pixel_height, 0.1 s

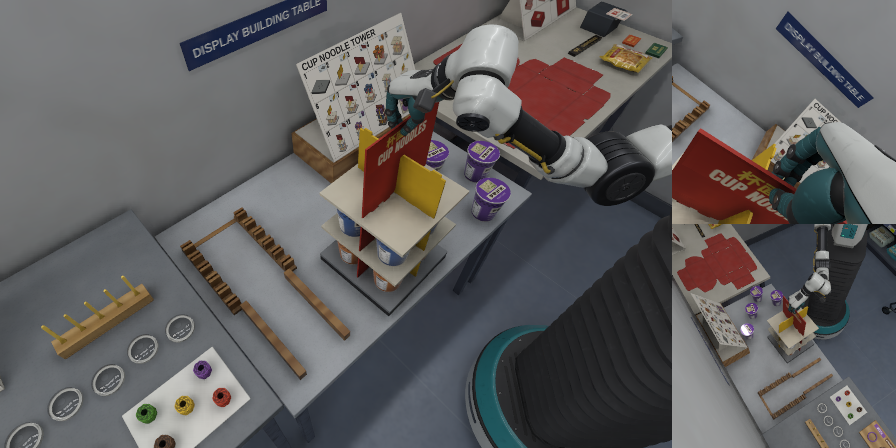R 120 500 599, -3 100 9, -68 -8 73, 0, tips 15 39 123, 24 52 125, 6 53 125, -10 43 56, -22 42 51. Base. Camera 975, 0 80 60, 100 0 0

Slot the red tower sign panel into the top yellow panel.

R400128470500500500501t502516494i498491496m500494497r500499501l501500500 B500500500
